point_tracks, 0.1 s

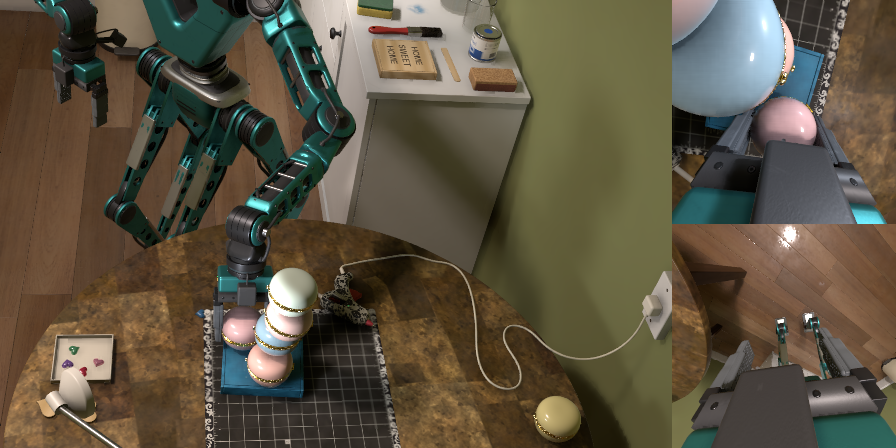R -503 -231 1871, -13 72 68, -78 -50 38, 94. L -166 194 1695, -8 91 40, -98 -1 -17, 78. Camera 1368, 13 -72 -68
0: (77.4, 55.6, 1.789)
1: (100.6, 119.7, 1.849)
2: (61.8, 93.6, 1.893)
10: (244.9, 271.3, 1.647)
11: (214.7, 331.3, 1.687)
12: (269.5, 330.7, 1.704)

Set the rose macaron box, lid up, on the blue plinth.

0: (77.5, 55.9, 1.789)
1: (100.8, 120.0, 1.849)
2: (61.9, 93.9, 1.893)
10: (244.9, 272.2, 1.648)
11: (210.3, 332.2, 1.686)
12: (273.9, 331.4, 1.706)
